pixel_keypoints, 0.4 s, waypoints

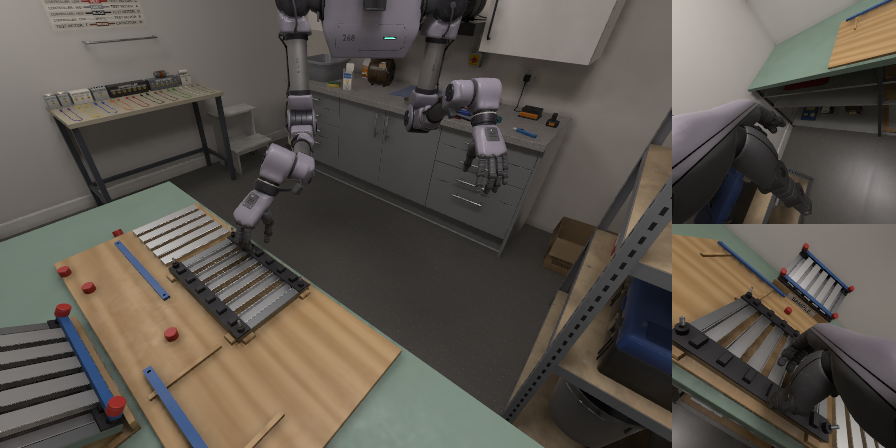R -205 52 856, -2 82 57, -63 44 -64, 39, tips 15 20 124, 23 74 125, 5 73 125, -11 40 61, -27 38 55. L 377 -126 887, -2 80 60, -6 -60 80, 96, tips 15 12 123, 26 -105 124, 5 -106 125, -16 -106 122, -40 -102 103. Base. Camera 634, 2 -80 -60

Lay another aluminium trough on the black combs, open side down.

R396461509408510511399527509t500500500i500500500m500500499r500500505l500499504 L649367501 B500500500
